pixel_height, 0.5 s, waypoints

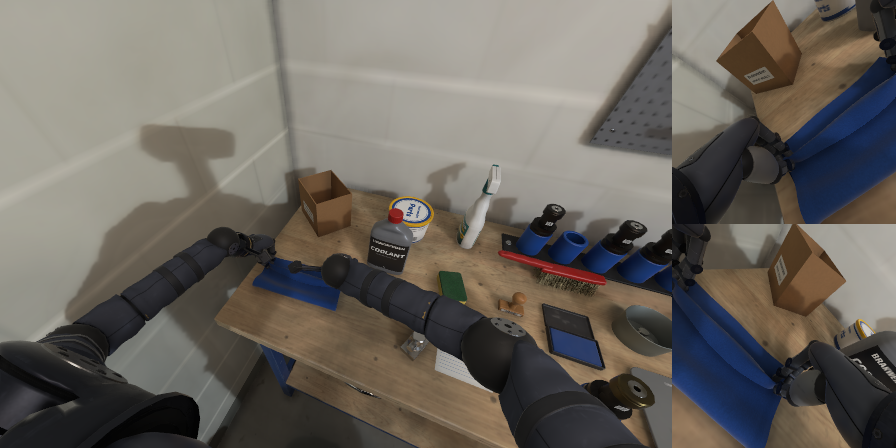R 2 666 444, 0 100 0, 12 0 99, 0, tips 16 40 125, 25 53 126, 4 54 126, -12 48 122, -28 49 109. L -211 668 513, 0 100 0, -42 0 -91, 0, tips 17 -40 125, 21 -55 127, 4 -50 124, -12 -48 122, -28 -49 109. Camera 694, 0 70 72, 100 0 0

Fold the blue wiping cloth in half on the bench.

R336280028500500500538t499481499i497520499m500519499r500524500l499524500 L267262027500500500539t498520500i501482498m500478501r500477500l501475500
